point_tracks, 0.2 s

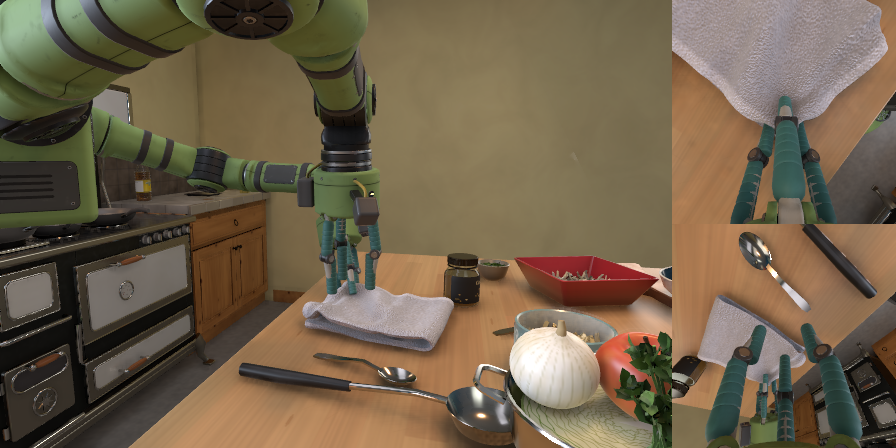R 16 73 583, 2 97 24, -72 18 -67, 45. L 25 123 811, 17 93 -34, -72 -12 -68, 26. Camera 271, 0 -99 -15
0: (345.9, 188.4, 0.555)
1: (363.9, 271.2, 0.605)
2: (329.2, 284.0, 0.561)
10: (337.6, 228.9, 0.851)
11: (339.7, 289.0, 0.795)
12: (357.0, 289.3, 0.827)

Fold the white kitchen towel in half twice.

0: (345.8, 188.3, 0.555)
1: (363.8, 271.1, 0.605)
2: (329.1, 283.9, 0.561)
10: (337.2, 227.6, 0.855)
11: (333.6, 287.1, 0.789)
12: (361.4, 287.8, 0.840)
